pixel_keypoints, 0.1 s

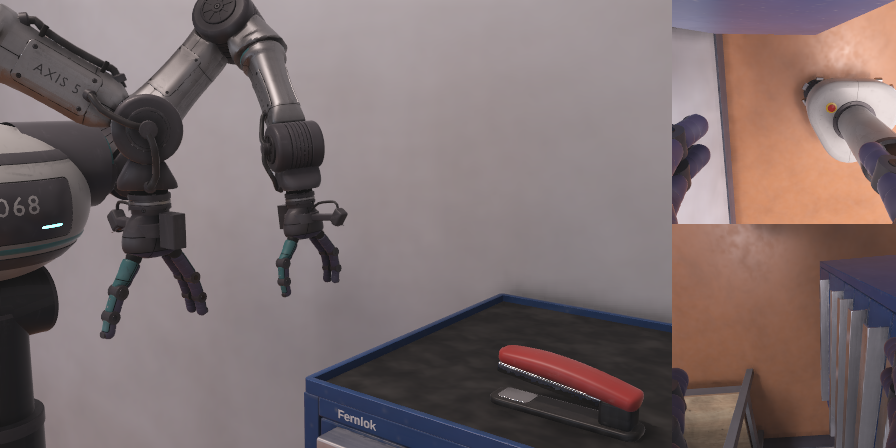R -168 84 675, 0 99 17, 64 -13 76, 83, tips 0 -50 96, 8 49 97, -8 49 97. L -34 73 926, 11 99 12, -69 16 -70, 67, tips 0 40 96, 8 -39 97, -8 -39 97. Camera 307, 0 -99 -17

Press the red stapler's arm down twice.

R314442500 L472447486463600485511577479t500497500i500504500m500504500
